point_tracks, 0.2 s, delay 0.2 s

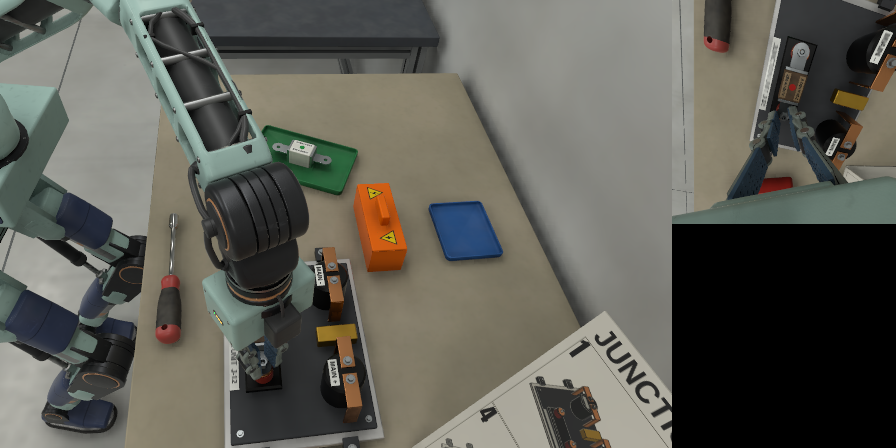R -90 165 633, -9 63 77, 78 -43 45, 16. Camera 674, 9 -63 -77
0: (259.9, 308.1, 0.540)
1: (249.3, 364.9, 0.625)
2: (274.3, 348.7, 0.641)

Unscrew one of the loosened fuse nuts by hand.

0: (260.0, 308.3, 0.540)
1: (254.9, 361.5, 0.628)
2: (268.9, 352.4, 0.638)
